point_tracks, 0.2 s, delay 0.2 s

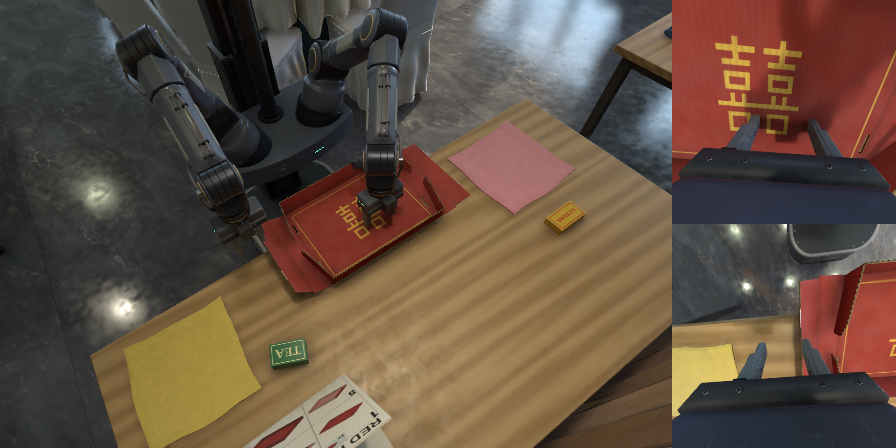R -205 44 977, 8 55 83, 83 -49 25, 50. L 118 -19 1095, 8 55 83, 83 -50 25, 70. Base. Camera 1706, -8 -55 -83
0: (234.9, 212.7, 0.877)
1: (236.0, 248.7, 0.969)
2: (261.9, 233.9, 0.986)
10: (379.5, 188.1, 0.996)
11: (392.5, 207.9, 1.106)
12: (365.6, 224.3, 1.084)
base: (0.000, 0.000, 0.000)

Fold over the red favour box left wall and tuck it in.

0: (238.6, 228.3, 0.884)
1: (238.5, 263.3, 0.974)
2: (265.6, 247.6, 0.993)
10: (379.5, 190.9, 1.006)
11: (392.4, 210.1, 1.116)
12: (365.6, 226.4, 1.094)
